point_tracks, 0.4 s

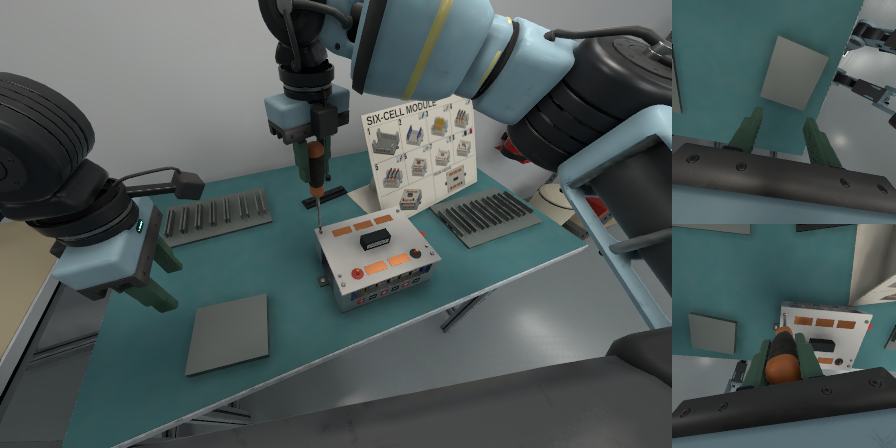R -38 -94 389, -1 68 73, 78 -46 43, 29. L -232 82 311, 0 69 73, 35 68 -64, 52. Base. Head -9 47. Camera 476, 0 -68 -73
0: (307.4, 92.7, 0.301)
1: (301.4, 174.3, 0.378)
2: (324.4, 164.3, 0.399)
10: (102.5, 222.2, 0.224)
11: (163.9, 305.9, 0.287)
12: (170.7, 261.5, 0.334)
base: (0.000, 0.000, 0.000)
head: (-0.151, 0.821)

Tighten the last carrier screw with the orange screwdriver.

0: (308.1, 101.2, 0.309)
1: (308.4, 175.6, 0.394)
2: (318.8, 172.6, 0.401)
10: (102.8, 222.5, 0.224)
11: (164.1, 306.1, 0.288)
12: (170.9, 261.6, 0.334)
